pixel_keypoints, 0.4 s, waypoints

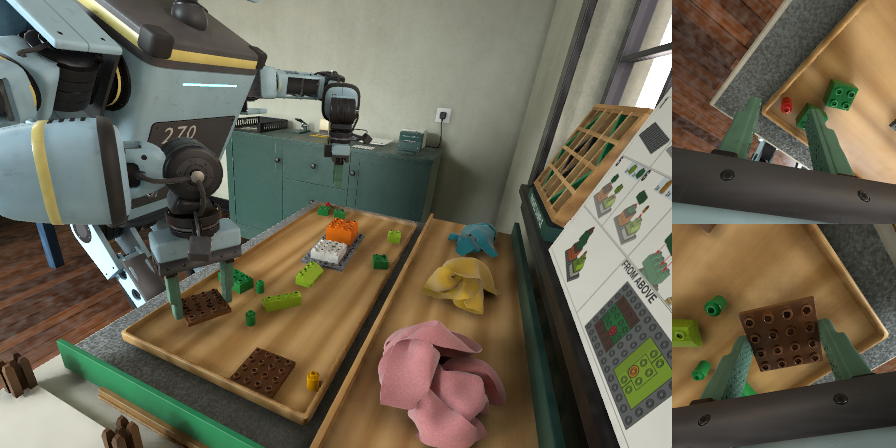R -204 118 510, -7 92 39, -79 19 -59, 63. L 3 -129 1019, -7 92 39, 8 40 -91, 44. Base. Camera 373, 7 -92 -39

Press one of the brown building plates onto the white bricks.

R439459715452540695425561700 L503377500
